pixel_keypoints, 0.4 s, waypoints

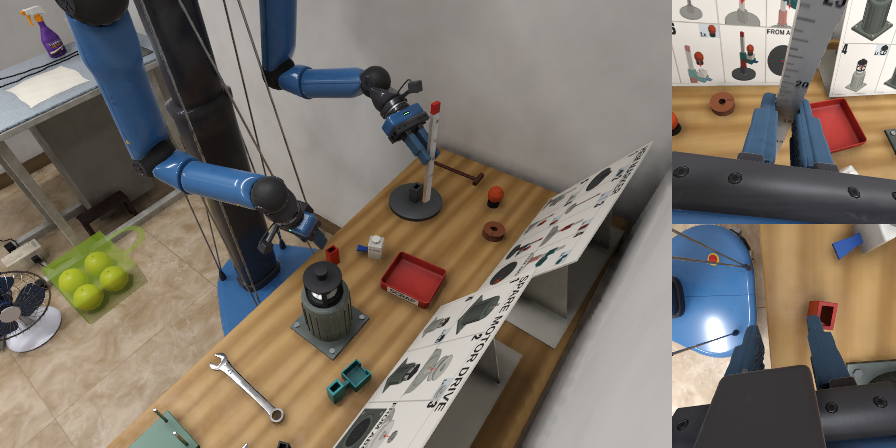R -56 37 1042, 35 43 84, 82 30 -49, 43. L 215 -158 980, 54 82 -18, -81 47 -35, 17. Base. Camera 855, -8 -69 -72

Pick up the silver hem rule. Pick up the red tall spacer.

R455520488480518487497539482 L562337500589399503595394497 B500500500
